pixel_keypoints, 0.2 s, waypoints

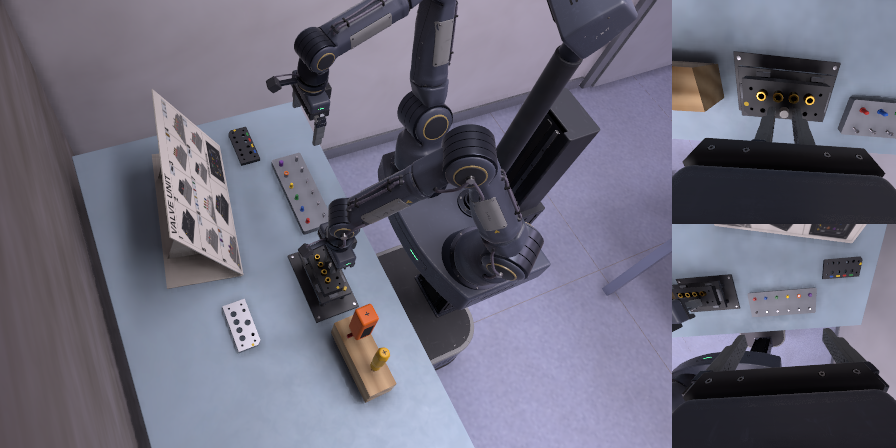R -69 -243 1322, -12 49 86, -41 -82 40, 110. L -10 97 1384, -12 49 86, -41 -82 40, 24. Base. Camera 1349, 12 -49 -86

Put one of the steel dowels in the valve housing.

R474298514479377516461324510 L499519481488541483498566481 B500500500
